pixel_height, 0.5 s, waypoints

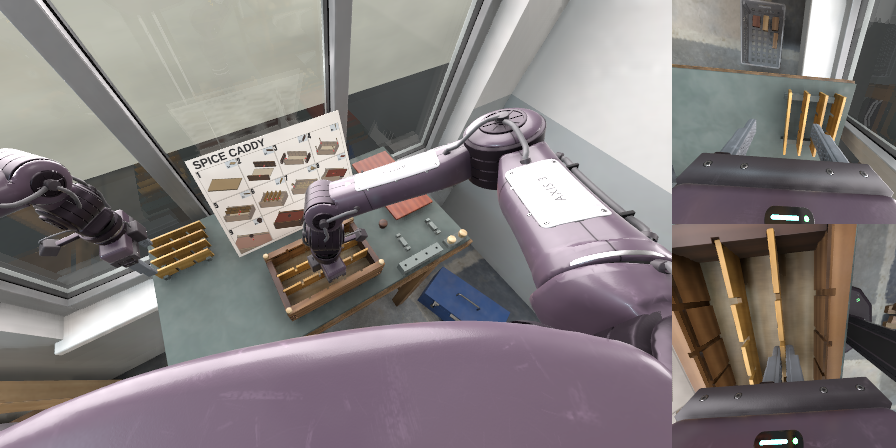R -21 648 248, 0 100 0, 48 0 -88, 5. L -460 561 252, 0 100 -1, -48 0 88, 78. Base. Camera 711, 0 85 52, 100 0 0

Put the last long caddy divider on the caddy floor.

R327271055500500500512 L147256149 B500500500
